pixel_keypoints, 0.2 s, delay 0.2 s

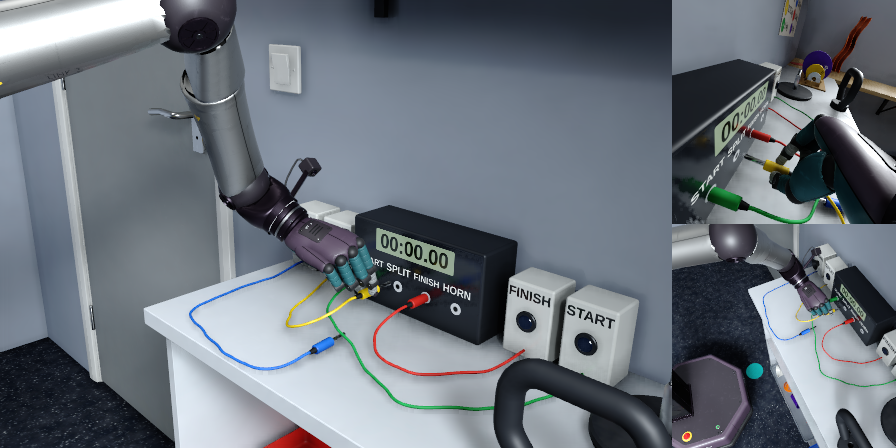R 44 95 998, 48 79 38, 64 -2 -77, 3, tips 16 33 124, 17 57 126, 7 45 64, -10 43 57, -22 41 52. Camera 469, 0 -95 -32

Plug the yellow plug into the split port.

R495506505529601502538602505t501509497i501491497m500500499r500500500l500500500
